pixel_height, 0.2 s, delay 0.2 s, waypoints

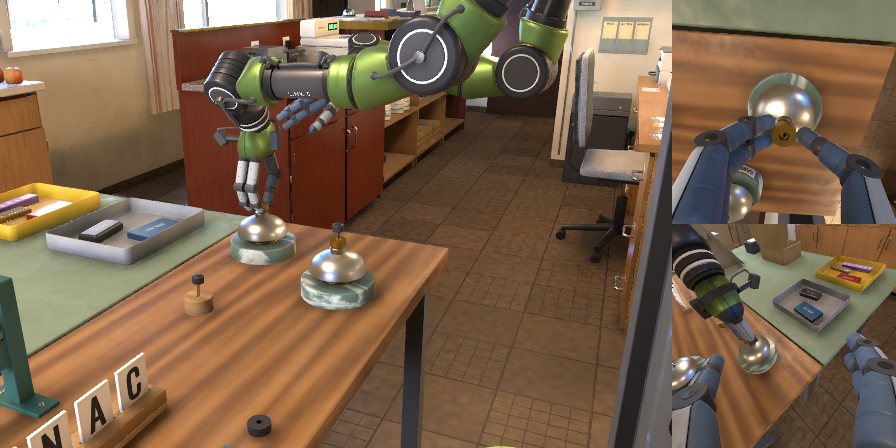R -71 251 1253, -73 54 -41, -45 7 89, 126, tips 0 -75 146, 12 74 147, -12 74 147. L -137 365 1102, 0 100 -2, 43 1 90, 23, tips 0 22 144, 12 -18 145, -12 -19 146. Camera 465, 0 35 94, 100 0 0

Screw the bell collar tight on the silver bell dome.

R299122213500500500500 L261201099501380501493t500494499i500505499m500505499
